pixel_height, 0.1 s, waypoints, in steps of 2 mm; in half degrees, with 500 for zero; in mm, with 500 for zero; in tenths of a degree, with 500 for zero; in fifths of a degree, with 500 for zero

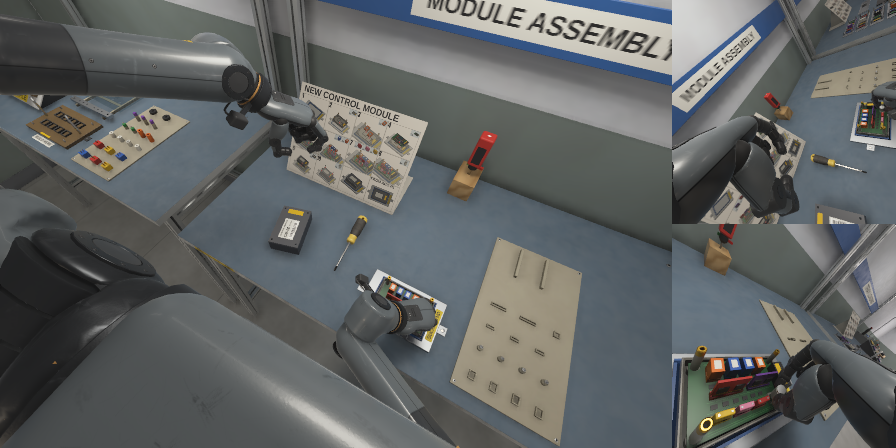R 189 731 217, 14 99 3, 97 -14 21, 0, tips 17 35 123, 25 58 124, 6 45 64, -14 43 56. L -75 425 471, 0 100 0, -93 0 -36, 16, tips 18 -24 108, 26 -69 109, 6 -44 75, -13 -40 67. Base. Head 29 56. Camera 1650, 0 83 56, 100 0 0

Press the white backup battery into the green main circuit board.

R412320455499500500501t502518494i498483493m500499500r500499500 L299151612500500500501t500500500i500501500m500500500r500500499 B500500500 E499500
